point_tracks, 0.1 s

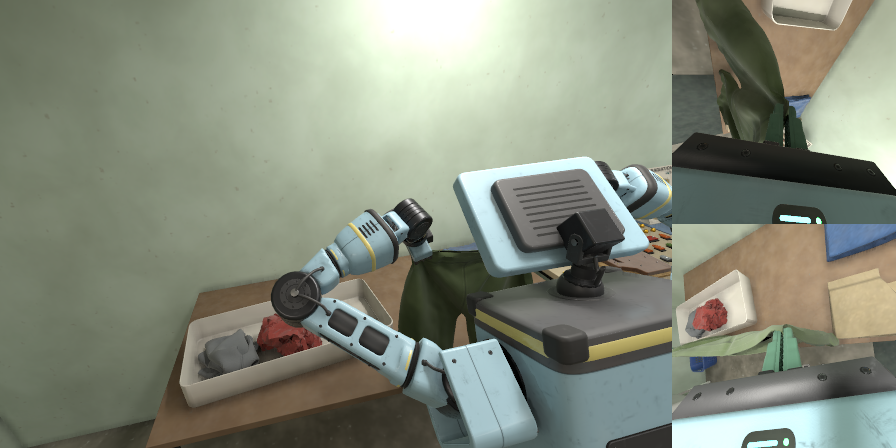R 570 13 948, -31 57 76, 94 9 33, 2. L 225 87 909, 26 48 84, -29 -79 54, 5. Base. Camera 906, -9 -91 -40
0: (564.7, 201.7, 0.857)
1: (527.0, 227.0, 0.944)
2: (532.6, 227.6, 0.951)
10: (412.7, 235.0, 0.809)
11: (413.3, 250.5, 0.916)
12: (417.0, 257.9, 0.903)
base: (0.000, 0.000, 0.000)

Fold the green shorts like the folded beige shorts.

0: (556.4, 207.1, 0.886)
1: (521.0, 231.2, 0.974)
2: (526.0, 231.7, 0.981)
10: (408.9, 239.4, 0.837)
11: (409.7, 253.9, 0.945)
12: (413.5, 261.6, 0.931)
